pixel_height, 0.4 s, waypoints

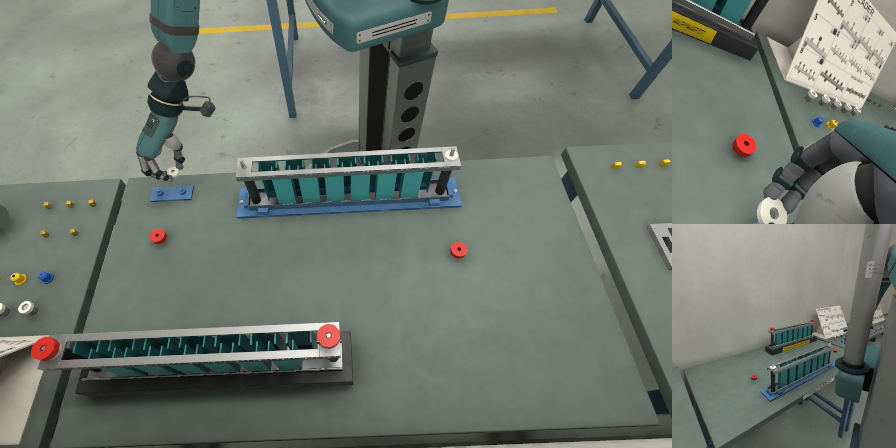R -391 667 537, 0 100 -1, -69 -1 -73, 18, tips 15 30 124, 24 63 126, 6 64 125. Base. Camera 773, -4 86 50, 100 4 0

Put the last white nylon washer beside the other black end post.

R215153175500480498485t502509498i499495499m500498499 B500500500
